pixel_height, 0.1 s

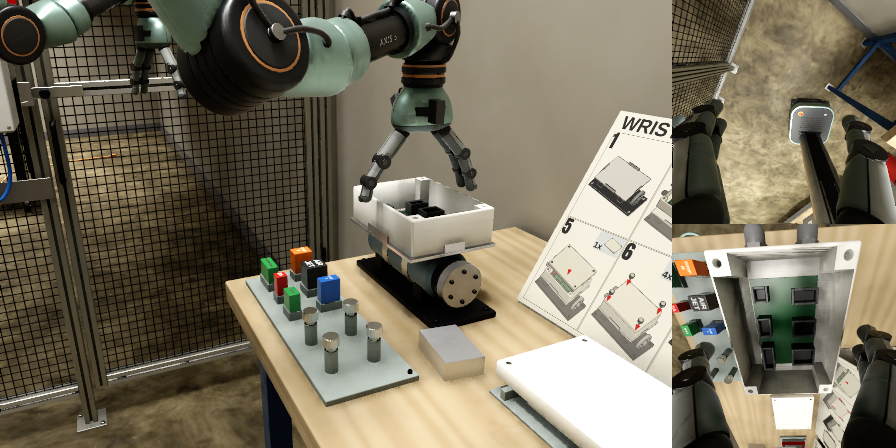R 117 236 786, -1 100 -1, 92 1 40, 126, tips 0 -85 139, 12 84 141, -12 84 141. L -384 141 1247, 0 100 0, 80 0 -61, 126, tips 0 75 145, 12 -74 147, -12 -74 147. Base. Camera 384, 0 34 94, 100 1 0

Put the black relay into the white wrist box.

R413178163501500499500t500500500i500500500m500500500 L159089242500500500500 B500500500
